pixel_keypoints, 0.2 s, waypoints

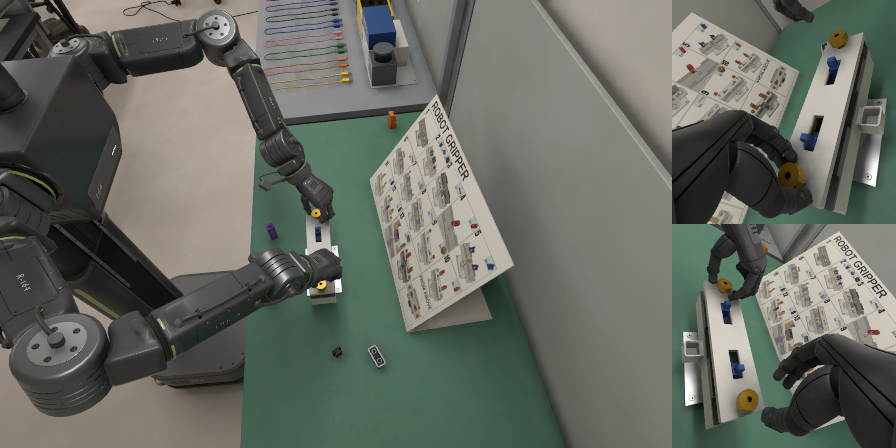R -30 112 815, 6 56 83, 67 -64 38, 28, tips 13 19 104, 20 60 106, 6 59 105, -9 34 55, -18 33 50. L -43 -21 972, 6 56 83, -83 -44 36, 27, tips 15 -12 104, 21 -52 105, 6 -53 105, -8 -36 48, -18 -34 44. Base. Camera 912, -7 -56 -83

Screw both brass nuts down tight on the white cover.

R479535500476591499493564502t500500500i500500500m500500501r500500499l500500500 L475439501472477503489491500t497497500i499493500m500493500r500501503l501502503 B500500500
